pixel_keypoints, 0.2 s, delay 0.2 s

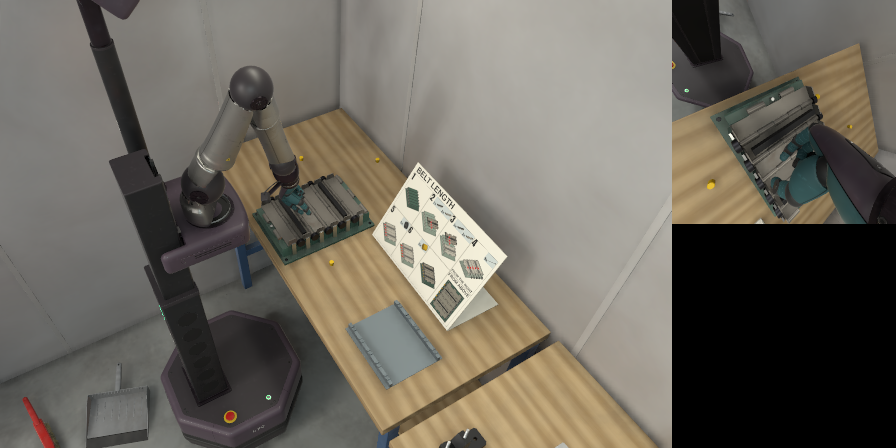R -101 -39 1821, 59 64 49, -58 -8 81, 14, tips 15 26 124, 15 67 126, 7 43 74, -10 40 66, -21 39 60. Base. Camera 1488, 1 -66 -75

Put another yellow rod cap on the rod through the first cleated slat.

R451455482477490492472488487t500500500i499501500m500500500r500500500l500500500
